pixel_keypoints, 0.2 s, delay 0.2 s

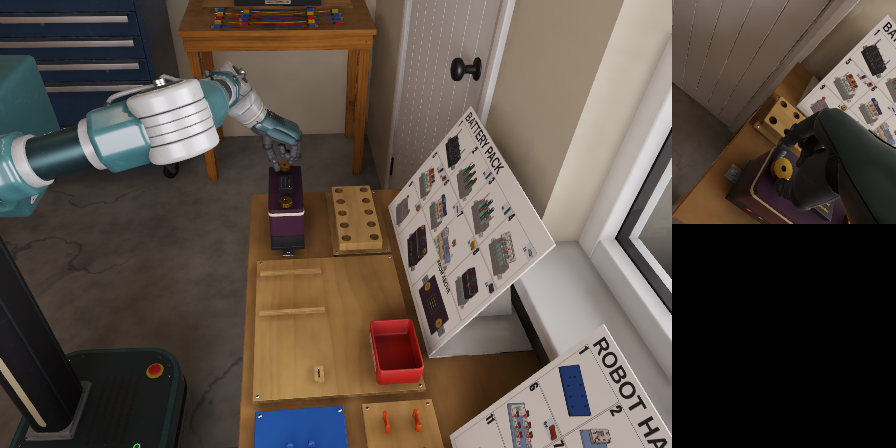R -115 -135 1131, -3 76 65, 98 -11 17, 6, tips 5 32 124, 22 62 125, 7 45 70, -10 42 62, -22 41 56. Camera 758, 2 -76 -65

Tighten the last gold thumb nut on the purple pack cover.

R446336497440409497456408498t505494500i497507500m500500500r500500500l500500499
